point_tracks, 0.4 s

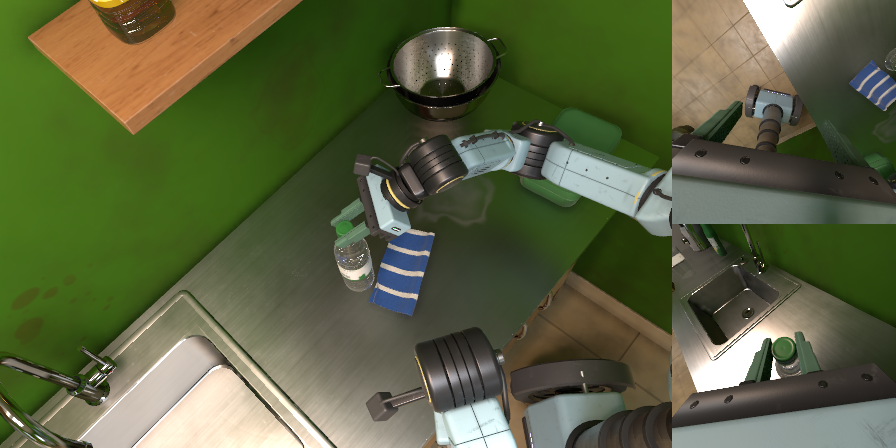R 9 13 874, -69 49 54, -18 -83 52, 31. L 151 243 677, 16 49 86, -1 -87 50, 110. Camera 1910, -16 -49 -86
0: (392.9, 194.3, 0.809)
1: (343.3, 243.1, 0.861)
2: (337.7, 218.2, 0.887)
10: (452.4, 386.9, 0.574)
11: (443.2, 357.3, 0.709)
12: (455.4, 459.9, 0.645)

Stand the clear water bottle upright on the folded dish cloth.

0: (439.3, 177.4, 0.820)
1: (385.5, 219.1, 0.879)
2: (382.8, 209.5, 0.890)
10: (453.0, 387.0, 0.574)
11: (443.6, 357.4, 0.709)
12: (455.7, 460.0, 0.645)
